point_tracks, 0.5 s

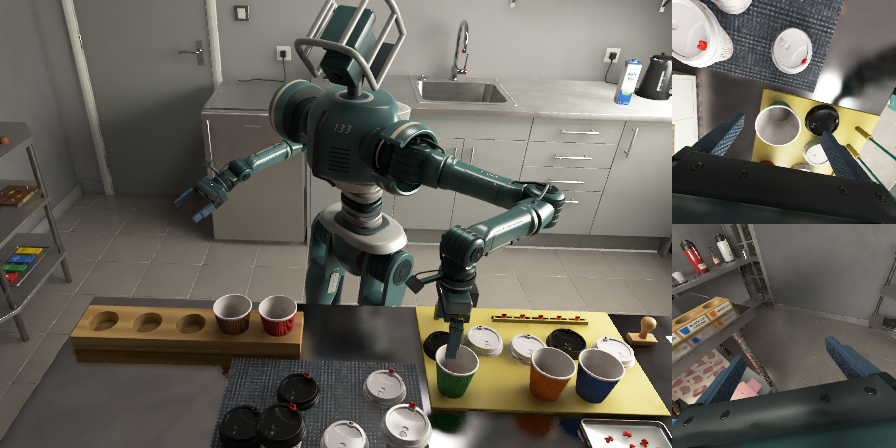R -457 -43 1614, -71 62 -33, -65 -41 64, 110. L 223 217 1059, -3 85 52, 2 -52 85, 105. Base. Camera 898, 3 -85 -52
0: (217.1, 185.9, 1.654)
1: (196.6, 217.7, 1.573)
2: (176.7, 201.0, 1.655)
10: (454.1, 283.6, 0.996)
11: (440.5, 310.2, 1.112)
12: (450.6, 353.6, 1.005)
base: (0.000, 0.000, 0.000)

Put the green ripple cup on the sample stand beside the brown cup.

0: (217.0, 185.9, 1.654)
1: (196.6, 217.7, 1.573)
2: (176.6, 201.1, 1.656)
10: (467.2, 299.6, 1.005)
11: (452.7, 324.3, 1.121)
12: (464.1, 368.8, 1.014)
